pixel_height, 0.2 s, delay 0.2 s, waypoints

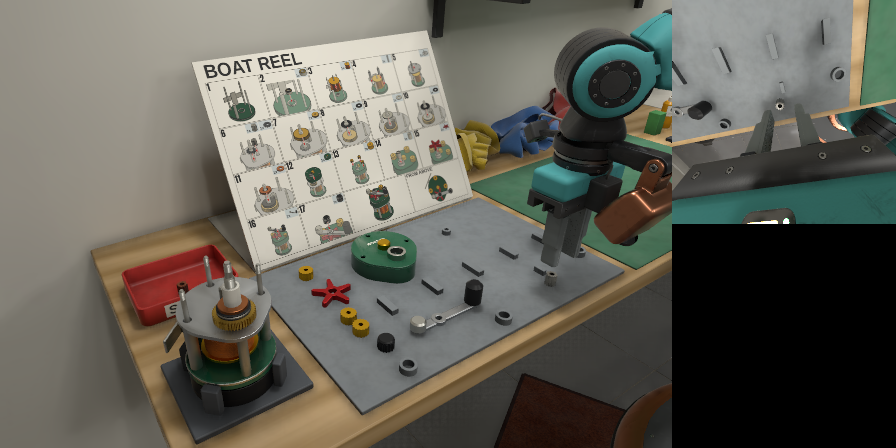R 282 359 556, 0 100 0, 85 0 53, 30. Camera 409, -1 49 87, 100 2 0

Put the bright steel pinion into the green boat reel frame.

R559251048
